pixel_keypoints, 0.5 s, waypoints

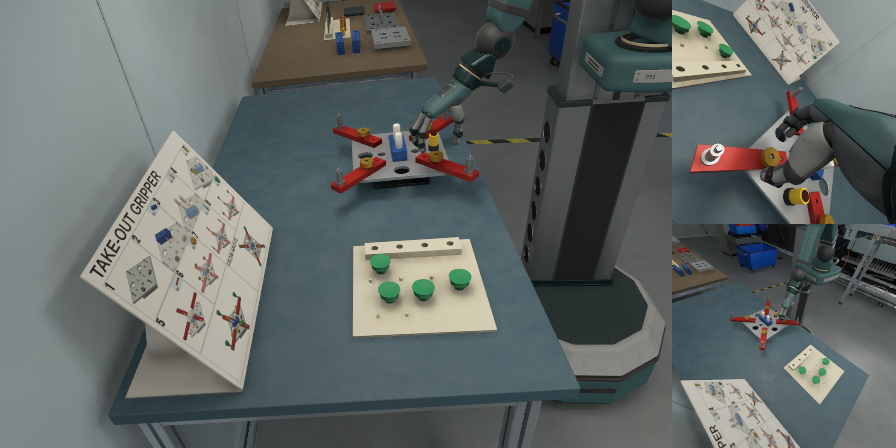R 232 -184 1077, 7 79 61, -98 18 -12, 64, tips 15 7 124, 23 86 125, 7 86 126. Base. Camera 642, -11 -80 -59

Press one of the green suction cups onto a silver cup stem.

R569373376587444390552463375t500500500i500500500m500500500 B500500500
